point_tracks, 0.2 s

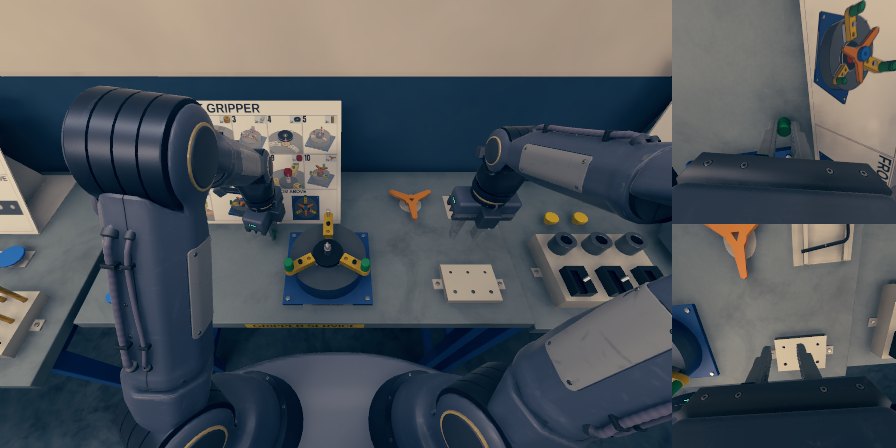R 272 18 629, 0 58 82, 100 1 0, 35. L -162 21 747, 0 58 81, 26 -79 56, 18. Base. Head 0 54. Camera 645, 0 -58 -81
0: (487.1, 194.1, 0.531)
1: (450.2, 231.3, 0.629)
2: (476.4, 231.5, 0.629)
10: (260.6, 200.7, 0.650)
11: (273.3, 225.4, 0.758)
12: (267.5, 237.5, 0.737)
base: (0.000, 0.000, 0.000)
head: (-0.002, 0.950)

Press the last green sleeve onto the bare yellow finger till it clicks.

0: (487.0, 194.1, 0.531)
1: (450.2, 231.3, 0.629)
2: (476.4, 231.4, 0.629)
10: (263.5, 194.1, 0.633)
11: (274.6, 223.1, 0.736)
12: (271.6, 229.6, 0.725)
